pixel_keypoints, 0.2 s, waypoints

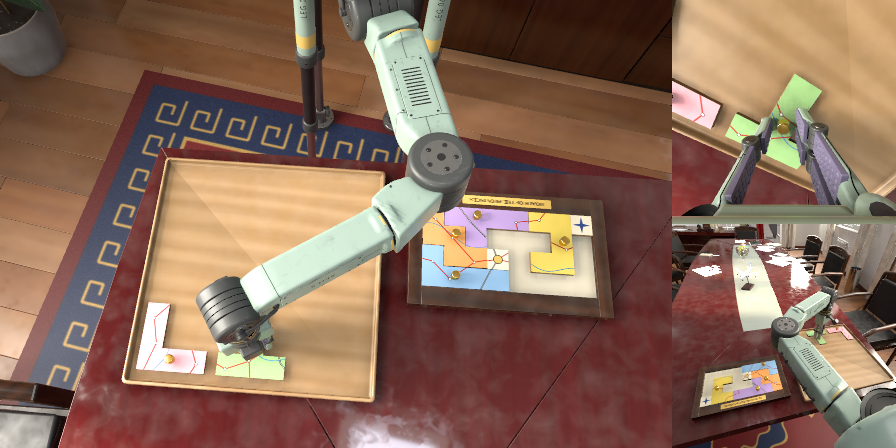R -146 204 1008, 0 36 93, 90 -41 16, 30. Base. Camera 1050, 0 -36 -93

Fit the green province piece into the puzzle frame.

R406653500403682500429663500 B500500500
